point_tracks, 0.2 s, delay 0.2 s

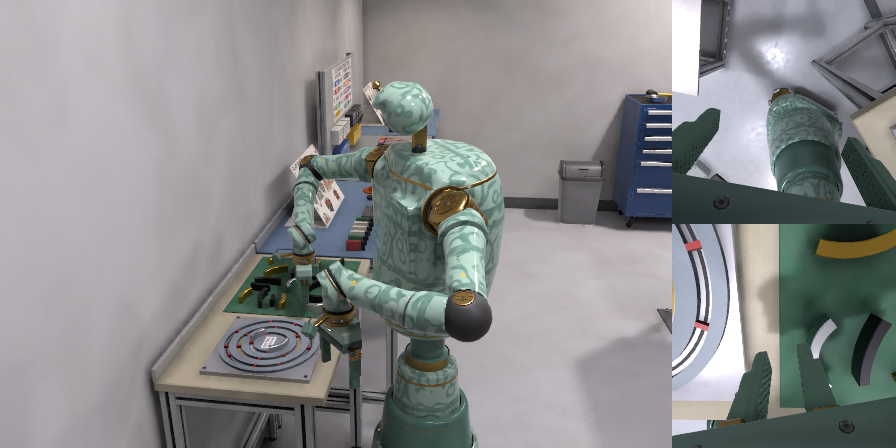R -95 226 1933, 2 94 35, -5 -34 94, 25. L 9 318 1377, 3 94 35, -52 -29 81, 110. Base. Camera 1804, -3 -94 -35
0: (302.7, 260.8, 1.891)
1: (304.3, 299.9, 1.912)
2: (304.2, 293.3, 1.954)
10: (337.6, 319.7, 1.335)
11: (324.2, 354.5, 1.430)
12: (355.1, 382.6, 1.325)
base: (0.000, 0.000, 0.000)

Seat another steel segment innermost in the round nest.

0: (310.7, 257.9, 1.914)
1: (310.7, 296.5, 1.936)
2: (313.3, 290.0, 1.977)
10: (337.5, 319.8, 1.335)
11: (324.1, 354.6, 1.430)
12: (355.0, 382.7, 1.325)
